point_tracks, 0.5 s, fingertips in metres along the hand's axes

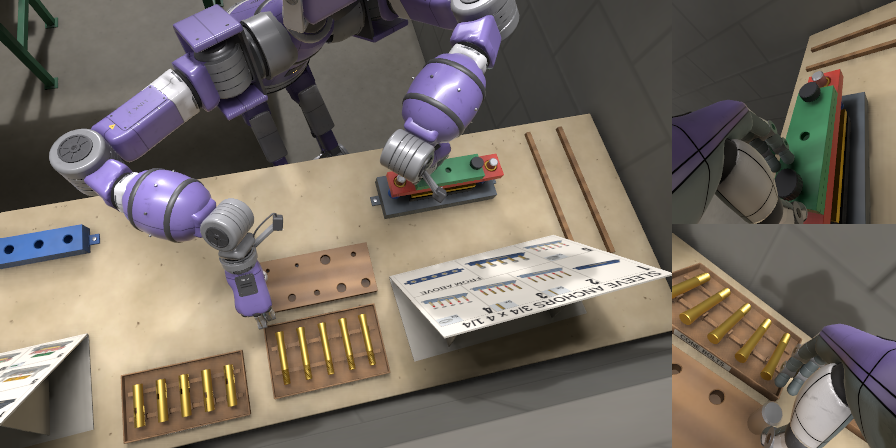R -149 155 826, -4 31 95, 24 93 -29, 41, tips 15 19 124, 24 75 125, 6 75 125, -10 40 66. L 191 -114 869, -4 31 95, -68 69 -25, 40, tips 15 -20 125, 24 -74 126, 6 -74 125, -10 -41 66. Base. Camera 920, 4 -31 -95
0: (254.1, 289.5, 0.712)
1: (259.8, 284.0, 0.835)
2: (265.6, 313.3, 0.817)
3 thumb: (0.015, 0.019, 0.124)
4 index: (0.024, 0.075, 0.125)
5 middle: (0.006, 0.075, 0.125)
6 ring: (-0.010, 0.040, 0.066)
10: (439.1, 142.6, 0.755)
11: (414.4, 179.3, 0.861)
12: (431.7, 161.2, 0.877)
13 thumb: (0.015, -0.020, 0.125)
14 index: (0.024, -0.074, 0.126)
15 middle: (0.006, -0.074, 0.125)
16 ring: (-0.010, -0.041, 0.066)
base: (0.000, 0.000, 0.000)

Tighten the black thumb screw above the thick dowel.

0: (254.0, 289.4, 0.712)
1: (259.7, 283.8, 0.834)
2: (265.4, 313.3, 0.816)
6 ring: (-0.010, 0.040, 0.065)
10: (439.1, 142.6, 0.755)
11: (419.2, 174.3, 0.866)
12: (427.0, 166.1, 0.872)
13 thumb: (0.016, -0.040, 0.121)
14 index: (0.023, -0.060, 0.124)
15 middle: (0.006, -0.062, 0.124)
16 ring: (-0.010, -0.041, 0.063)
